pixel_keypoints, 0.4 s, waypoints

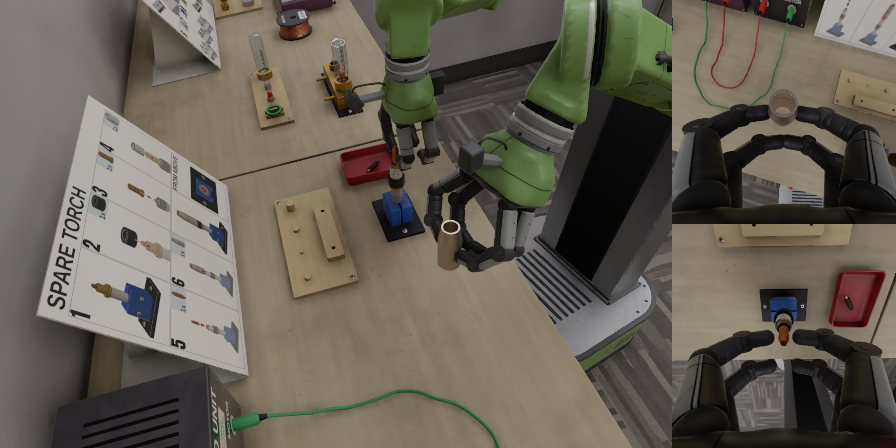R 114 -110 735, 12 65 75, -24 -72 65, 17, tips 18 -17 131, 18 16 130, -18 16 131, -18 -16 131. L 141 32 541, -38 78 49, -48 -62 62, 20, tips 18 17 131, 18 -20 131, -18 -5 131, -18 5 131. Base. Camera 640, -12 -65 -75

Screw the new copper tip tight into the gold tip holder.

R563293514573394520555387505t500500500i500500500m500500500r500501500 L675411500611529492624550511t500492496i501512495m500512493r500488493 B500500500
